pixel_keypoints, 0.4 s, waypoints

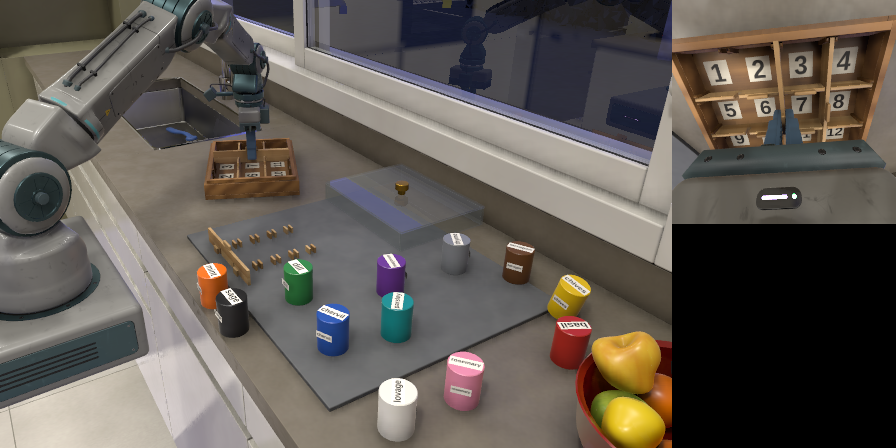R -201 -169 1422, -1 89 46, -13 -46 88, 5. Base. Camera 563, 0 -89 -46

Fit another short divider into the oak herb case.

R413333508416408509416404505 B500500500
